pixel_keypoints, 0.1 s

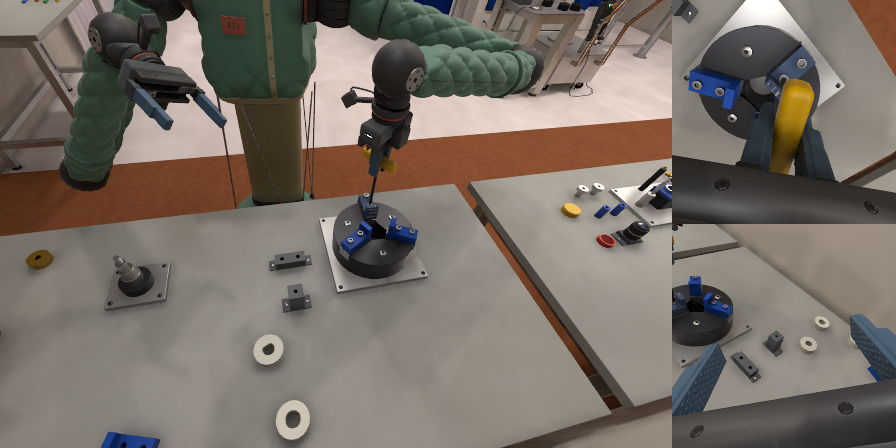R -249 -183 539, 69 72 -8, -40 30 -86, 110. L 91 -123 667, -6 64 76, 67 -54 51, 17. Camera 648, 6 -65 -76

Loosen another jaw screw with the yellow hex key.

R315276500386344500326345500 L551341500544413490536417510
